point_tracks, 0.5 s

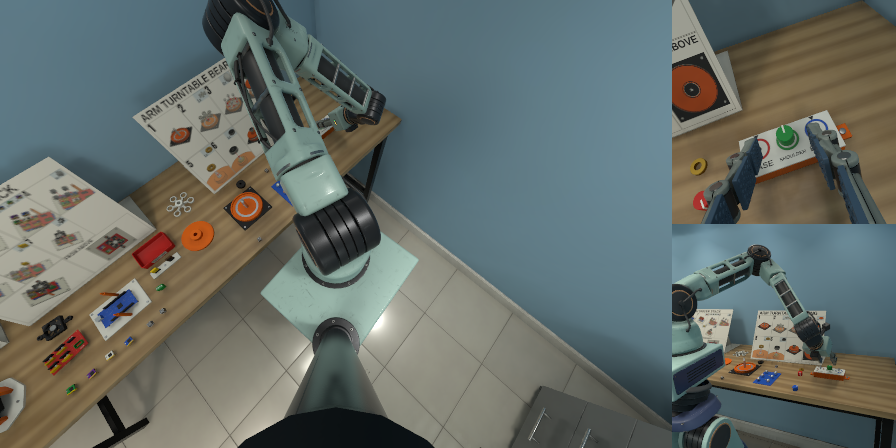R -37 -390 839, -47 -28 84, 76 -61 23, 52. Base. Camera 735, 0 -36 -93
0: (340.9, 114.9, 0.739)
1: (317.6, 123.8, 0.831)
2: (332.3, 114.1, 0.847)
base: (0.000, 0.000, 0.000)

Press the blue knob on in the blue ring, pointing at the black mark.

0: (331.7, 118.5, 0.727)
1: (315.6, 124.7, 0.833)
2: (333.7, 119.2, 0.841)
